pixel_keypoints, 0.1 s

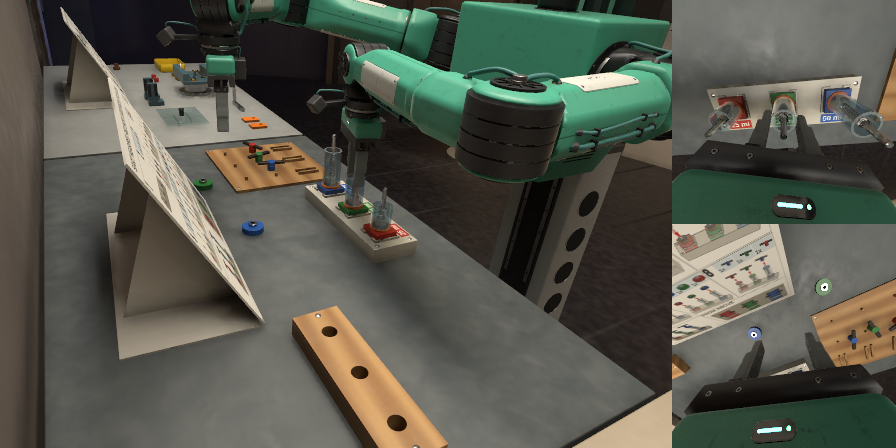R -216 -198 895, -7 88 48, -23 -48 85, 61. L 38 -95 919, -7 88 48, -22 -48 85, 36. Base. Camera 453, 7 -88 -48

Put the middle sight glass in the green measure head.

R384245500387353500386334500 L524337501515421497521435506 B500500500
